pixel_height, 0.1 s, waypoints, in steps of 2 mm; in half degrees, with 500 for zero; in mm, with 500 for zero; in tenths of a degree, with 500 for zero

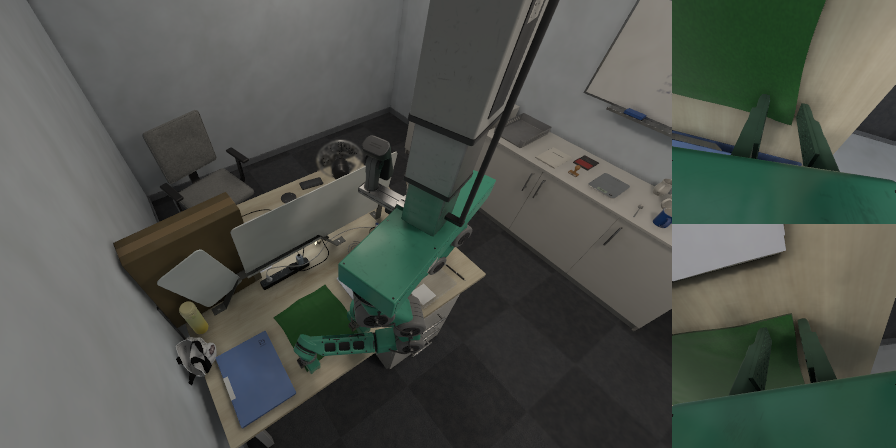R 85 1467 623, -3 100 4, 58 5 -81, 35. L -125 1466 471, -2 100 4, 59 5 -81, 36. Base. Camera 2219, -1 75 66, 100 1 0

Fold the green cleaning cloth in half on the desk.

R356331375500499499501 L309365374500500500501 B500500500
